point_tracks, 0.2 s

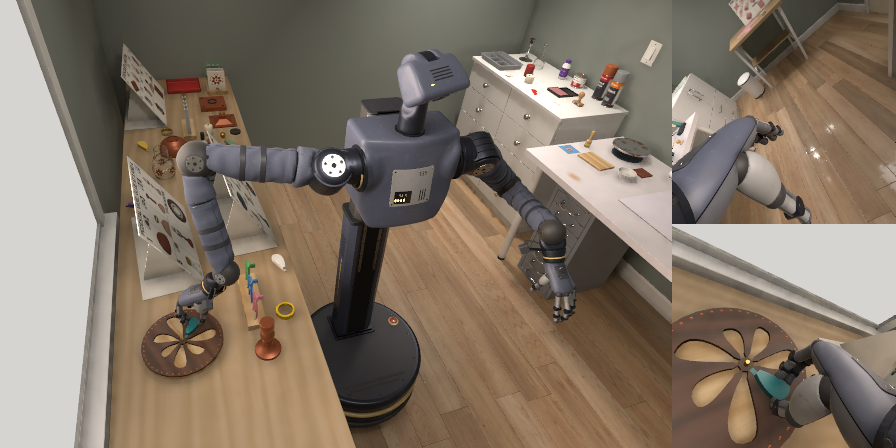R -417 284 1309, -8 81 58, -99 -13 4, 23, tips 15 27 124, 23 65 125, 6 65 124, -10 43 56, -22 42 51. L 628 238 1338, -7 76 65, -31 -64 70, 96, tips 15 12 123, 21 -106 124, 4 -106 125, -13 -107 122, -28 -104 102. Base. Camera 1890, 7 -76 -65
0: (188.3, 290.2, 1.239)
1: (199.8, 320.9, 1.308)
2: (185.5, 318.8, 1.309)
3: (0.015, 0.027, 0.124)
4: (0.023, 0.065, 0.125)
5: (0.006, 0.065, 0.124)
6: (-0.010, 0.043, 0.056)
7: (-0.022, 0.042, 0.051)
10: (560.6, 275.3, 1.260)
11: (532.4, 288.1, 1.379)
12: (557.2, 317.7, 1.298)
13: (0.015, 0.012, 0.123)
14: (0.021, -0.106, 0.124)
15: (0.004, -0.106, 0.125)
16: (-0.013, -0.107, 0.122)
17: (-0.028, -0.104, 0.102)
base: (0.000, 0.000, 0.000)

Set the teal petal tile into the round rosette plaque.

0: (188.4, 290.4, 1.241)
1: (199.6, 321.0, 1.309)
2: (186.1, 319.1, 1.311)
10: (560.4, 275.2, 1.260)
11: (532.3, 288.1, 1.379)
12: (557.1, 317.7, 1.297)
